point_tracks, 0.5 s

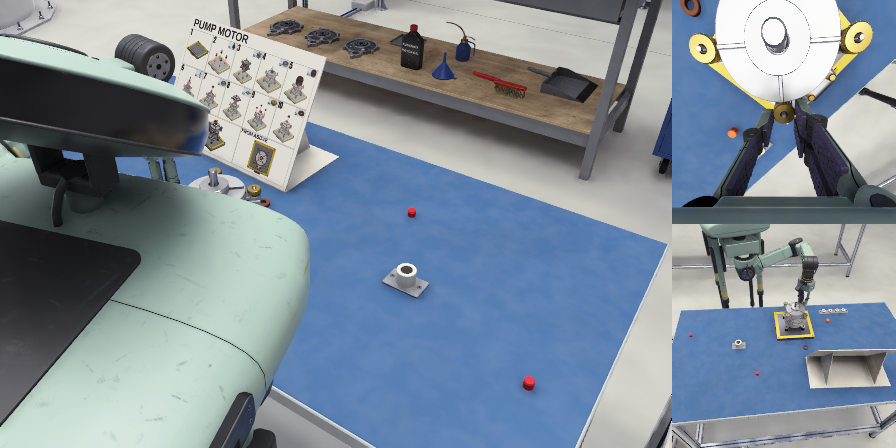R -293 -57 1128, 0 79 61, 9 61 -79, 25. Base. Camera 796, 0 -79 -61
0: (158.3, 131.4, 1.055)
1: (171.5, 183.8, 1.146)
2: (168.5, 198.1, 1.111)
base: (0.000, 0.000, 0.000)

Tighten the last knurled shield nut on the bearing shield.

0: (158.3, 131.1, 1.055)
1: (171.3, 185.4, 1.142)
2: (168.8, 195.8, 1.116)
